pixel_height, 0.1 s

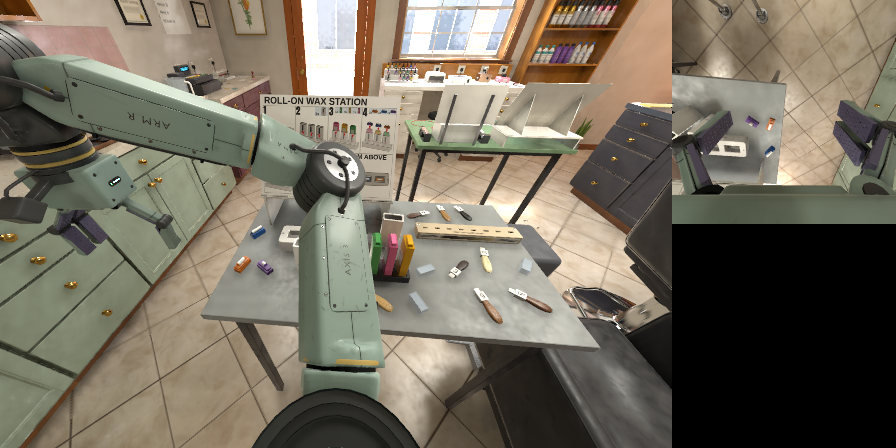R -332 269 260, 0 100 0, -100 0 0, 120. Base. Camera 537, 0 65 76, 100 0 0

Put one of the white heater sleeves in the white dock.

R134245269500500500500 B552510501
